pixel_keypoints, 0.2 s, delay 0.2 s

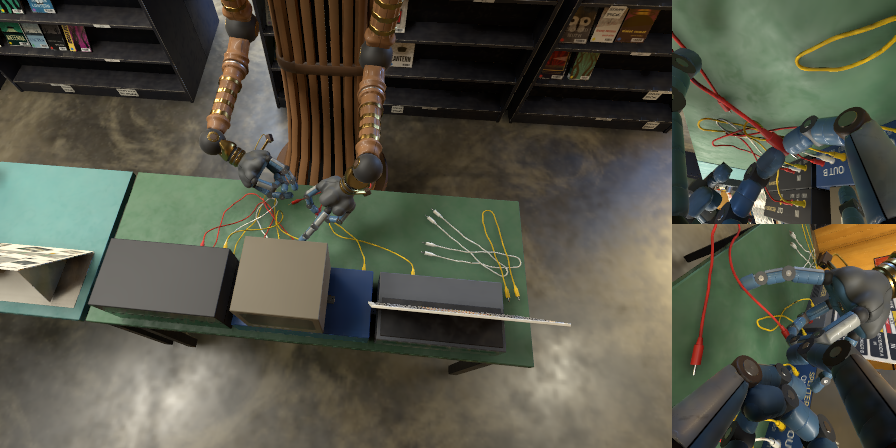R -147 -109 1302, 84 52 18, -19 58 -79, 0, tips 0 17 153, 17 0 179, 0 -24 111, -17 0 179. L -63 -32 1313, -53 43 73, 78 59 22, 5, tips 0 13 161, 116 0 177, 1 -12 161, -116 0 177. Base. Camera 2061, -3 -41 -91

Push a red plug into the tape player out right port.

R431426506464454506462459506t500503497i500500500m500498502r500500500 L505456507485486498481483497t500494496i500500500m499509494r500500500 B500500500
